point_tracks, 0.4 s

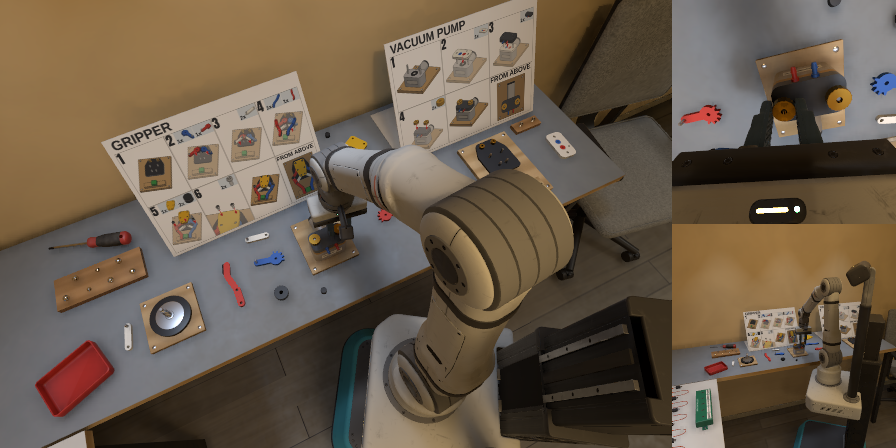R 6 9 858, 4 47 88, -96 27 -11, 24. Base. Camera 1651, -3 -47 -88
0: (335.7, 198.4, 0.752)
1: (347.0, 224.3, 0.861)
2: (328.0, 229.8, 0.856)
base: (0.000, 0.000, 0.000)

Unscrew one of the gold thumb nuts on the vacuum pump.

0: (336.0, 197.7, 0.752)
1: (350.5, 222.8, 0.861)
2: (324.9, 230.0, 0.854)
